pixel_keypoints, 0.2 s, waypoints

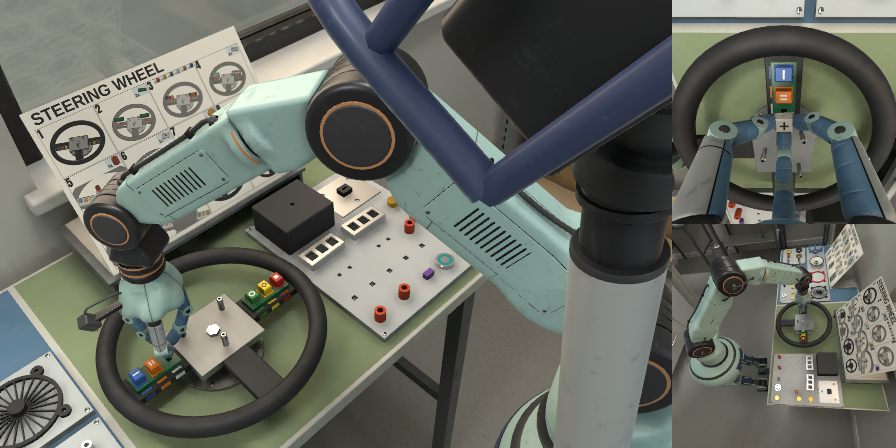R -253 173 911, 2 76 66, -24 -63 74, 14, tips 0 -18 146, 16 9 146, -7 4 146. Base. Camera 823, -5 -73 -68

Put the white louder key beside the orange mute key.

R315594506332683512331668500t500503499i495496498m503498499 B500500500
